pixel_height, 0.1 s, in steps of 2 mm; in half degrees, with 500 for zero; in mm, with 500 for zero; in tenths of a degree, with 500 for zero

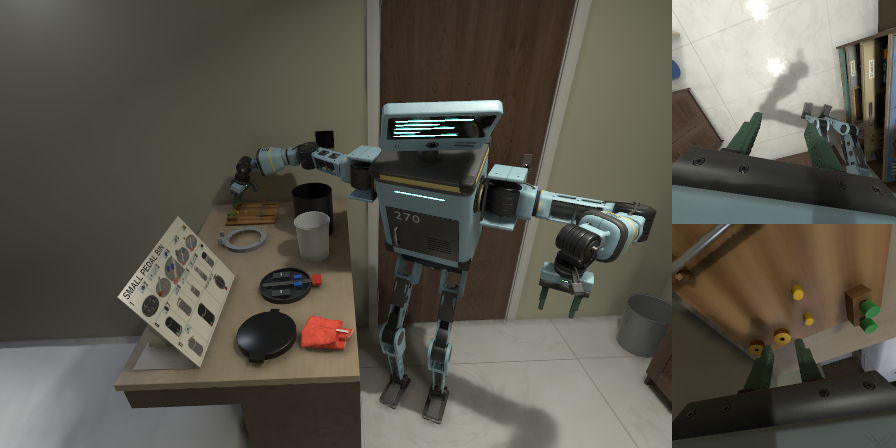R -517 833 1703, -36 93 9, -25 0 -97, 31. L 546 732 788, -1 100 0, -87 -1 50, 60. Base. Camera 1773, -2 50 87, 100 5 0

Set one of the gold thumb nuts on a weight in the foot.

R237203466500500500500 B500500500
